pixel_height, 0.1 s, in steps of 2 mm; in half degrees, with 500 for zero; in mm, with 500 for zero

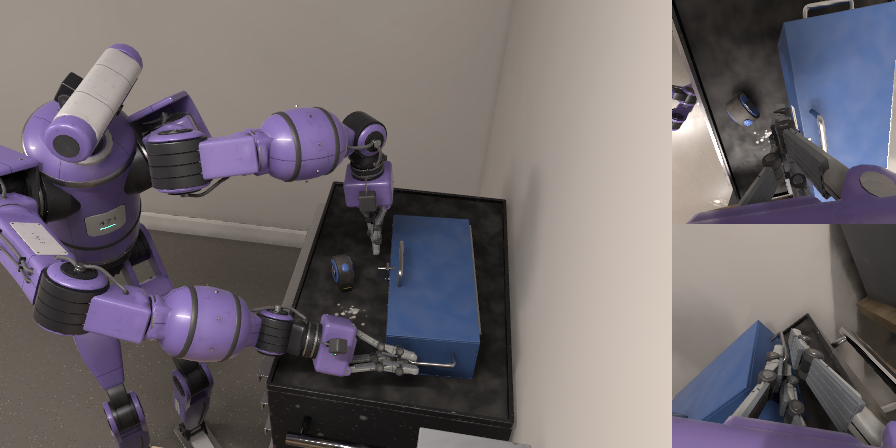R 124 914 734, 97 26 -5, -24 78 -58, 3. L 81 844 995, 13 99 -2, 99 -13 -10, 0. Camera 1955, 0 63 78, 100 0 0

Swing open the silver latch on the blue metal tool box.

R404359520500500500497 L376243547500500500500
